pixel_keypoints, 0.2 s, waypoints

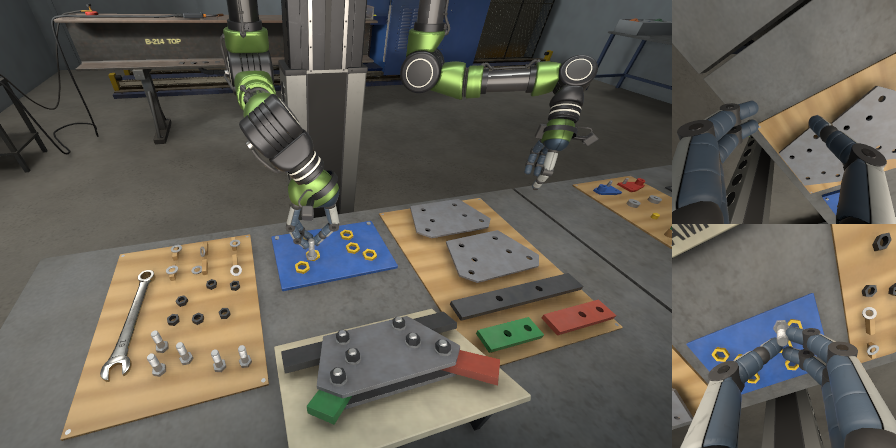R -49 29 636, -8 79 60, -100 -6 -6, 1, tips 0 -10 145, 12 10 147, -12 5 145. L 517 -123 821, -4 77 64, -32 59 -74, 55, tips 0 37 146, 12 -36 146, -12 -36 146. Base. Camera 537, 4 -77 -63

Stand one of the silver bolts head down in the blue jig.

R504424572502499562495498563t500503498i500493497m500501500 L719362500699438504695419497t500500500i500500500m500500500
